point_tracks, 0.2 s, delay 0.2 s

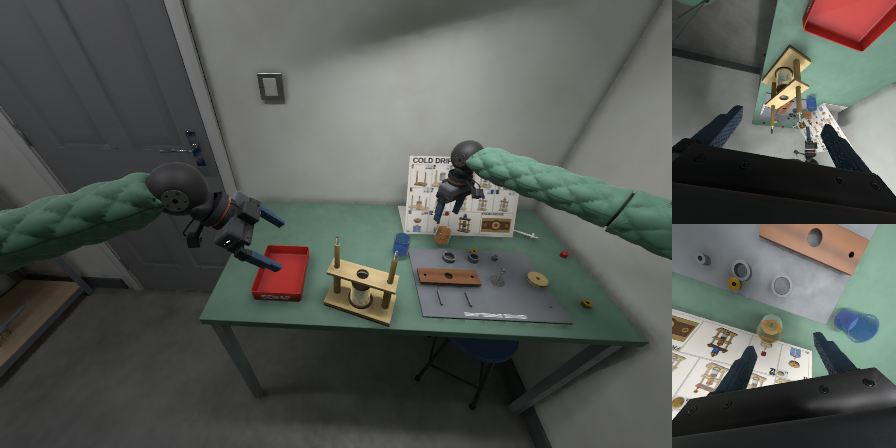R 376 -34 873, -1 77 64, -87 30 -38, 79. L -128 41 553, 64 47 61, -9 -74 66, 109. Base. Camera 688, 0 -77 -64
0: (456.8, 182.0, 0.796)
1: (456.0, 208.7, 0.892)
2: (435.3, 217.2, 0.854)
10: (225.5, 214.4, 0.480)
11: (277.4, 219.8, 0.596)
12: (273.4, 267.6, 0.510)
base: (0.000, 0.000, 0.000)

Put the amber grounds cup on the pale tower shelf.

0: (457.5, 191.0, 0.838)
1: (457.0, 215.7, 0.933)
2: (436.4, 223.5, 0.898)
10: (225.5, 214.5, 0.480)
11: (277.4, 219.8, 0.596)
12: (273.3, 267.6, 0.511)
